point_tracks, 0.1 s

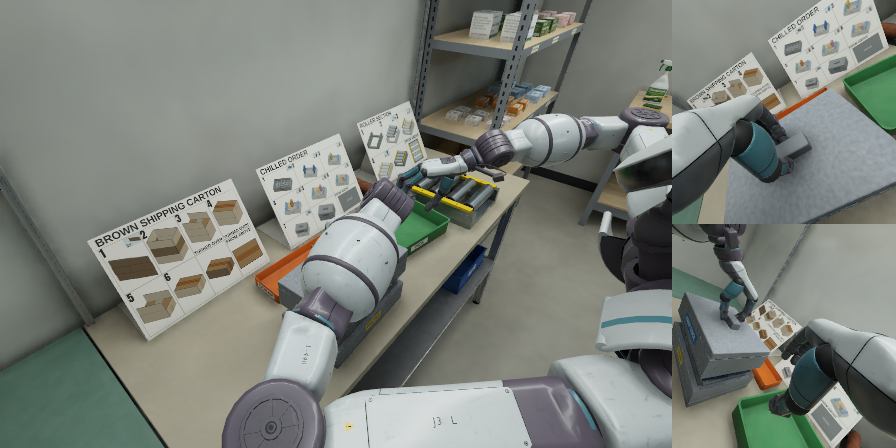R 234 -68 1045, -43 73 52, -90 -34 -27, 73, tips 21 12 153, 30 104 155, 6 105 155. L 27 87 912, 1 80 59, 77 37 -51, 23, tips 21 -36 153, 28 -80 154, 5 -80 154. Base. Camera 1671, 1 -81 -59
0: (438.8, 166.3, 0.982)
1: (428.1, 205.3, 1.057)
2: (401.4, 194.1, 1.033)
3: (0.021, 0.012, 0.153)
4: (0.030, 0.104, 0.155)
5: (0.006, 0.105, 0.155)
10: (345.8, 218.9, 0.841)
11: (352.4, 260.6, 0.901)
12: (339.0, 253.5, 0.924)
13: (0.021, -0.036, 0.153)
14: (0.028, -0.080, 0.154)
15: (0.005, -0.080, 0.154)
base: (0.000, 0.000, 0.000)

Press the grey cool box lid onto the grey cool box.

0: (438.9, 166.3, 0.982)
1: (428.2, 205.3, 1.057)
2: (401.5, 194.1, 1.032)
4: (0.029, 0.105, 0.155)
10: (345.8, 222.0, 0.846)
11: (349.9, 262.0, 0.910)
12: (341.1, 257.3, 0.925)
13: (0.024, -0.072, 0.139)
14: (0.029, -0.056, 0.145)
15: (0.006, -0.068, 0.149)
